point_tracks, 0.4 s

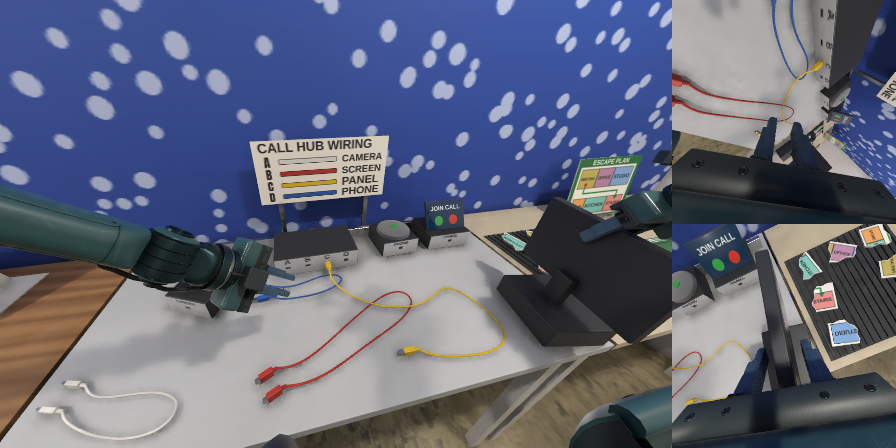R 540 22 454, -1 47 88, 100 -1 2, 46. L -101 119 444, 57 38 73, 30 -92 25, 21. Base. Camera 503, 0 -85 -53
0: (683.9, 201.5, 0.348)
1: (585.7, 234.2, 0.453)
2: (617.5, 234.0, 0.455)
10: (228.4, 269.3, 0.356)
11: (287.7, 273.3, 0.449)
12: (280.3, 293.6, 0.438)
base: (0.000, 0.000, 0.000)

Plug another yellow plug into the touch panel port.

0: (689.2, 199.9, 0.343)
1: (588.7, 233.4, 0.449)
2: (620.8, 233.1, 0.450)
10: (228.3, 269.3, 0.356)
11: (287.6, 273.3, 0.448)
12: (280.3, 293.6, 0.438)
